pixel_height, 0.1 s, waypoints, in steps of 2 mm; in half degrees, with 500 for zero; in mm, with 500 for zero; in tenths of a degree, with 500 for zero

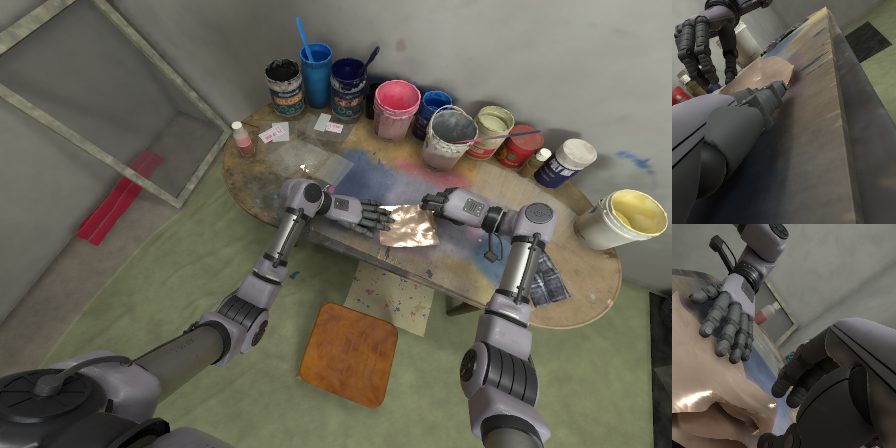R 259 647 346, -37 80 48, -81 -53 26, 30, tips 15 24 124, 22 69 125, 5 69 125, -11 40 66, -27 37 59. L 59 736 328, 30 95 -2, -95 30 9, 32, tips 56 -104 74, 31 -145 94, 5 -156 98, -20 -147 95, -44 -122 85. Base. Camera 1197, 0 91 42, 100 0 0

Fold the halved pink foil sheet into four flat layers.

R431209275500500501504t500498500i500503500m500502501r500500501l500501501 L354229228499500503485t500501500i499505506m500508509r501505506l500500500 B500500500
